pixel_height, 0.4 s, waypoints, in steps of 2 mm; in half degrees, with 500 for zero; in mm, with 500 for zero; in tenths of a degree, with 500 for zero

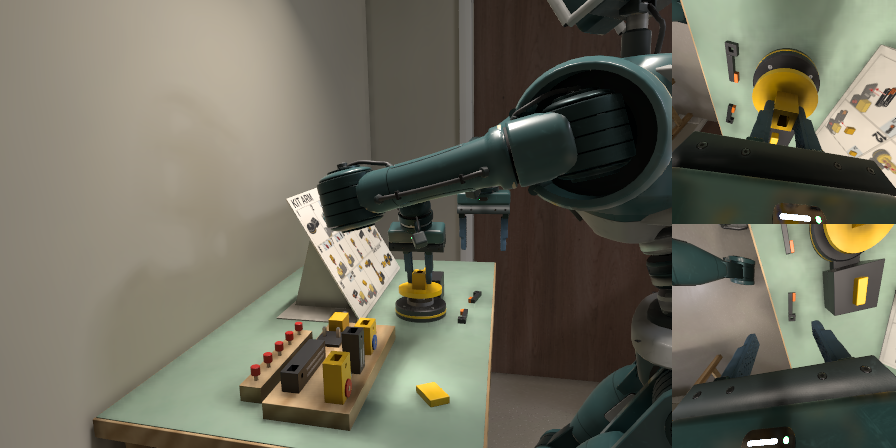R 318 274 1127, 0 100 0, -95 -1 31, 74. L 163 321 1056, 8 96 25, -95 0 31, 28. Base. Camera 1164, -1 18 98, 100 5 0

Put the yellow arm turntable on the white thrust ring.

R482243445 L419280418500500500473
